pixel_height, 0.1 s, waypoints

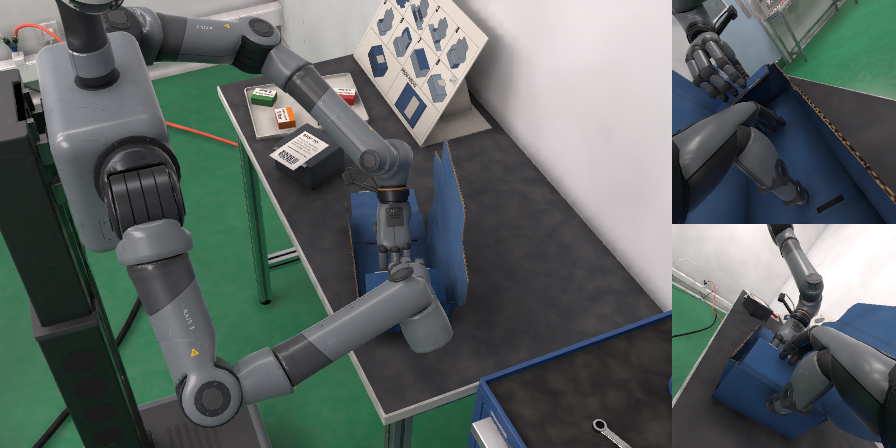R 95 1181 1002, -2 91 42, -4 -42 91, 59, tips 17 9 123, 27 84 125, 6 85 125, -16 85 121. L 79 1254 1146, 1 100 -3, -7 3 100, 96, tips 17 11 122, 29 -105 124, 6 -107 124, -18 -107 121. Base. Camera 1271, -1 70 71, 100 2 0

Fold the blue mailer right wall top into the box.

R400295088500500500499t500500500i500500500m500500500r500501500 L385265011500500501489t500497501i500498499m500502501r501501499 B500500500
